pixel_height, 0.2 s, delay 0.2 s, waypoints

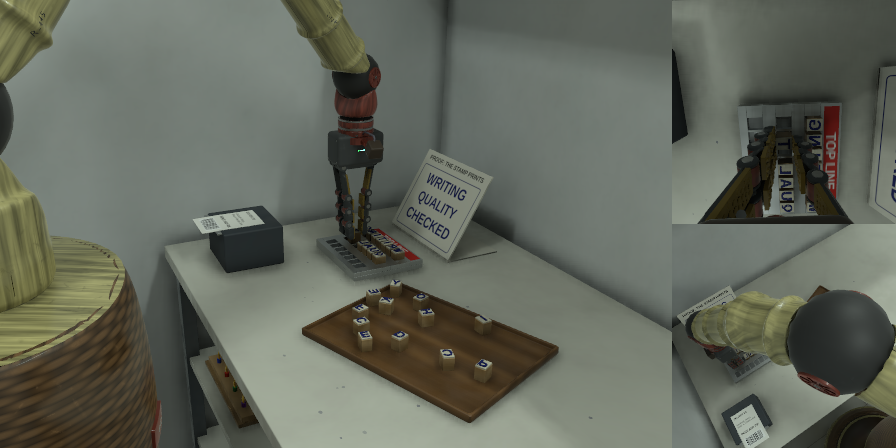R 33 477 1199, 0 100 -1, 91 1 42, 19. Base. Camera 531, 0 37 93, 100 0 0

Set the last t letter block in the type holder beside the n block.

R354228045500502500490 B501501500
